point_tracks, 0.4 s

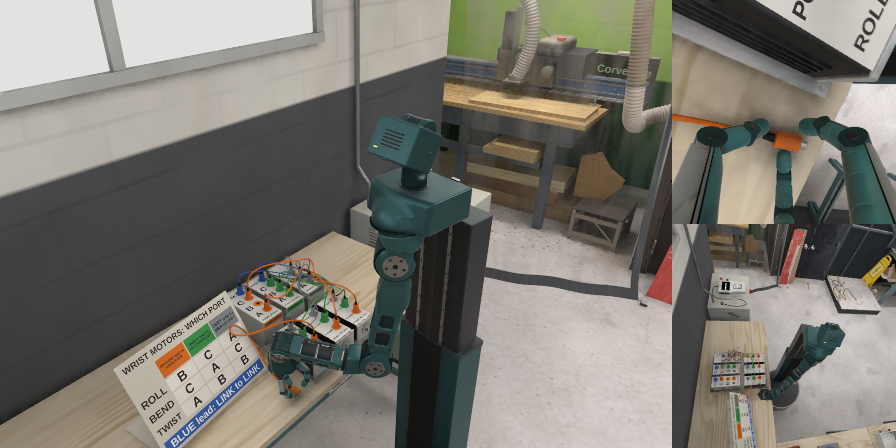R -131 513 1628, 28 81 52, 65 24 -72, 40, tips 0 -28 153, 24 14 152, -24 14 153. Base. Camera 1252, -2 -88 -48
0: (281.1, 359.5, 1.566)
1: (288.1, 380.7, 1.650)
2: (299.2, 389.4, 1.607)
3: (0.000, -0.028, 0.153)
4: (0.024, 0.014, 0.152)
5: (-0.024, 0.014, 0.153)
base: (0.000, 0.000, 0.000)

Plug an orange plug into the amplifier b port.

0: (276.0, 359.0, 1.571)
1: (289.2, 380.2, 1.650)
2: (297.6, 388.9, 1.602)
4: (0.023, 0.014, 0.152)
5: (-0.023, 0.014, 0.153)
